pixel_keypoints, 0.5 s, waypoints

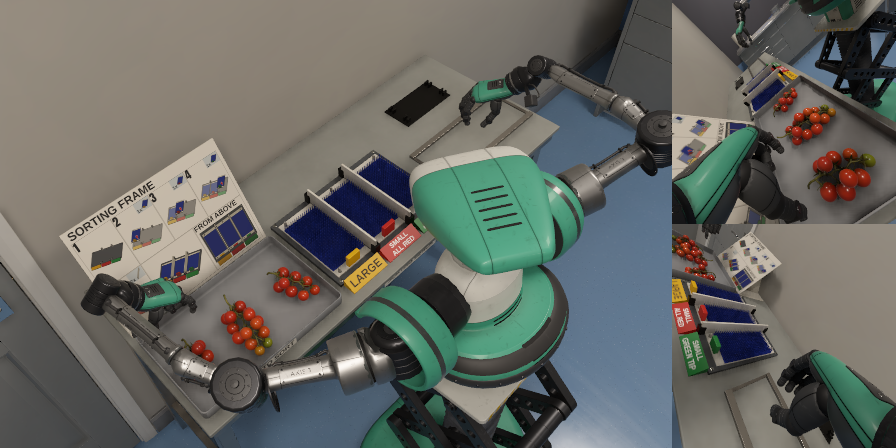R 368 -270 1675, -12 60 79, -98 -22 2, 26, tips 15 26 124, 21 68 125, 4 67 125, -13 68 121, -27 70 109. L -353 212 1406, 5 63 77, -76 53 -38, 53, tips 15 2 125, 15 -89 125, 6 -44 75, -10 -40 66, -21 -39 59. Base. Camera 2189, -5 -63 -78

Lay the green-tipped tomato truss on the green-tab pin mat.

R652293500647349500628342500t500500500i500499499m500500500r500501500l500501500 L325600516331653519347635511t500480500i500523500m500499500r500500501l500500500
